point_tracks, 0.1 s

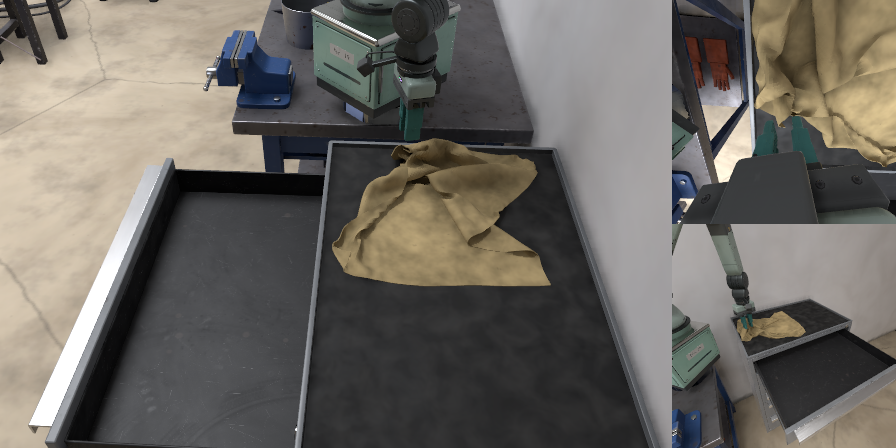R 139 -179 1151, 0 73 68, 20 67 -72, 22. Camera 850, 0 -73 -68
0: (414.1, 70.4, 1.069)
1: (405.5, 121.7, 1.166)
2: (411.9, 134.3, 1.136)

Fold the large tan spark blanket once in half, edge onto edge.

0: (403.8, 73.8, 1.073)
1: (394.4, 124.9, 1.170)
2: (403.9, 136.9, 1.141)
